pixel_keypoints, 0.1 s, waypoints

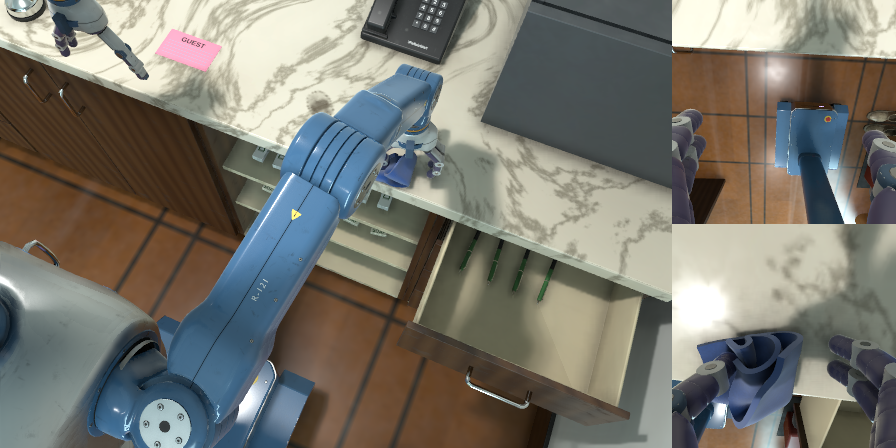R 143 -116 1109, 7 41 91, 99 10 -12, 74, tips 0 -46 146, 12 45 147, -12 44 147. L -404 -288 977, 0 40 92, 92 37 -15, 126, tips 0 75 145, 12 -74 147, -12 -74 147. Camera 1208, 0 -39 -92

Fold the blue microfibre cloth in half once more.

R572361501542408502599415500t500486498i500507499m500507499 L239173500304271500233231500
